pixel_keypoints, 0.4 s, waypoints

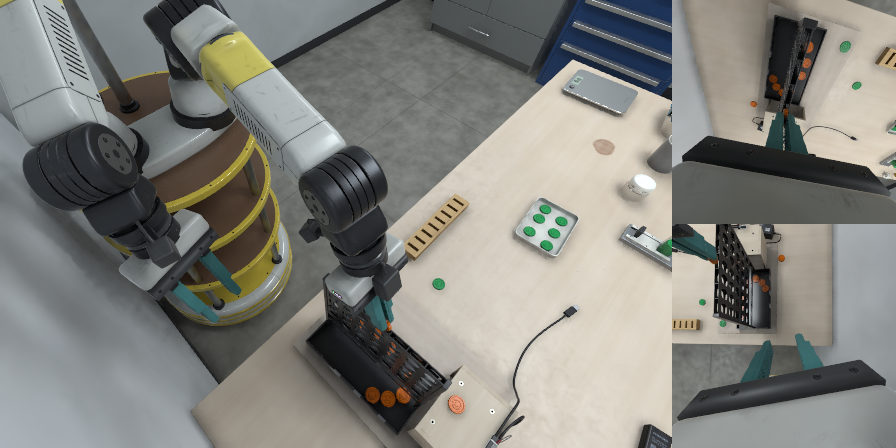R -177 117 541, 33 67 66, -53 71 -46, 40. L 73 148 556, 25 71 66, 69 -60 39, 5. Camera 840, -1 -55 -84

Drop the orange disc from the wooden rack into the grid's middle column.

R335540500 L529571513548635509540648513
